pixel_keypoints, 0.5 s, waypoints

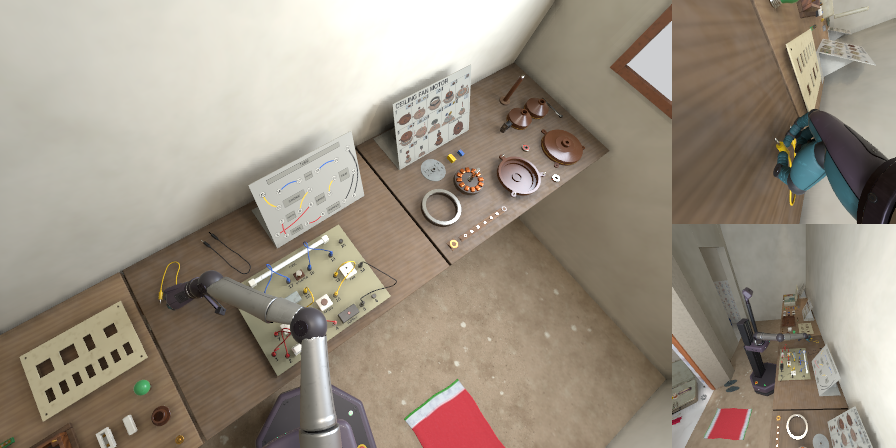R -541 248 1265, -39 -3 92, -78 54 -31, 1, tips 18 35 106, 18 57 108, 6 45 64, -10 43 57, -22 41 52. Base. Camera 1323, 9 -40 -91

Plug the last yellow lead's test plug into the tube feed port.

R354648480355633480353635483t501503499i501495497m500500500r500500501l500500501 B500500500
